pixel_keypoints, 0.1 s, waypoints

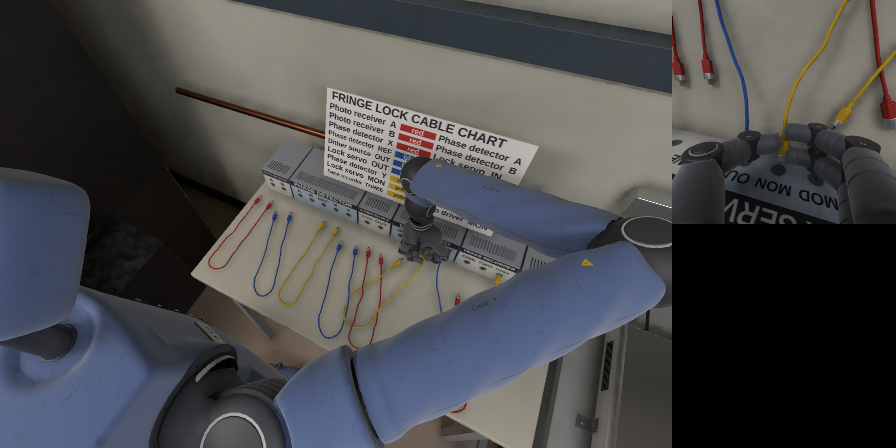R 271 105 1060, 23 59 77, -88 -21 42, 2, tips 0 -14 159, 15 9 160, -15 13 161. Base. Camera 1001, -7 -54 -84

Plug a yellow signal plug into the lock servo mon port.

R586516502590548505586546501t500515490i500488493m500486492 B500500500
